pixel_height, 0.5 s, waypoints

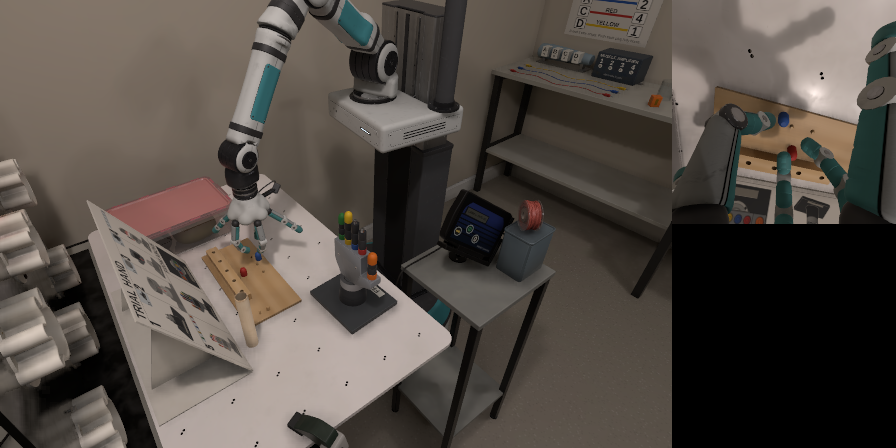R -235 676 834, 0 100 0, -4 0 -100, 42, tips 0 -29 146, 113 -37 129, 17 23 147, -17 23 146, -112 -37 130. Base. Camera 743, -2 60 80, 100 3 0

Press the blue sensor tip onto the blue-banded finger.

R255246052500500500499t500500500i500500500m499499499r500499500l500500500 B500500500
